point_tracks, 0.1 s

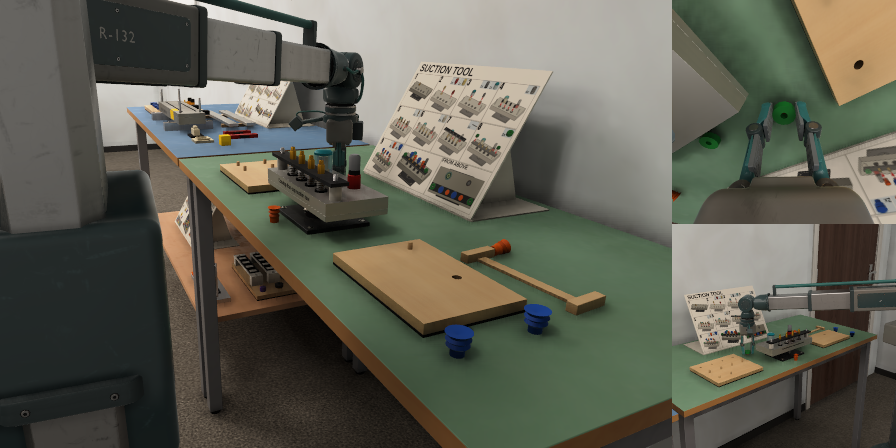R 7 -91 1161, -2 95 32, 8 -32 95, 28. Base. Camera 1109, 2 -95 -32
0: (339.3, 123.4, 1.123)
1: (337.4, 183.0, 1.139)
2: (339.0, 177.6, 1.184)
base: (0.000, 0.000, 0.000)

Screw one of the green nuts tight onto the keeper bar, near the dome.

0: (336.6, 101.2, 1.104)
1: (335.3, 161.6, 1.125)
2: (335.8, 157.9, 1.160)
